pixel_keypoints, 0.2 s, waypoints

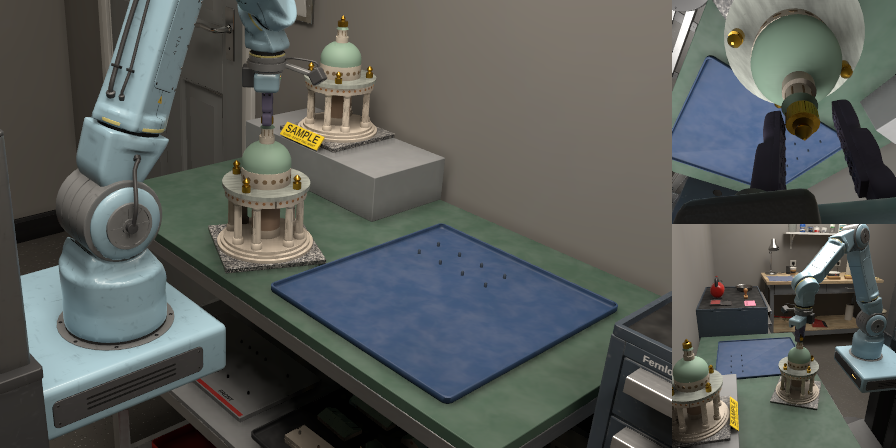R -123 -190 1518, -4 91 42, -2 -42 91, 33. Camera 729, 5 -91 -42

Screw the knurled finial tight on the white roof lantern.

R432242500434347502431335499
